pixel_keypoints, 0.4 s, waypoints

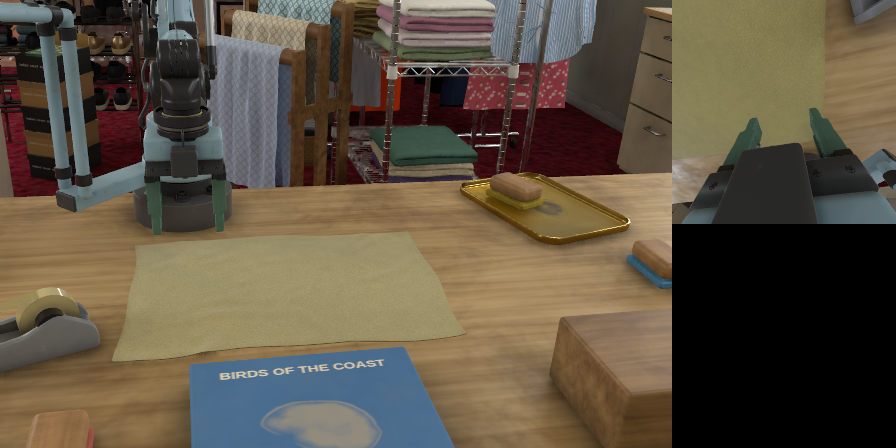R -196 -4 972, -3 91 41, -98 5 -18, 70. Camera 495, 4 -91 -41

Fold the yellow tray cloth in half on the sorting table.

R291423471333551473262555473
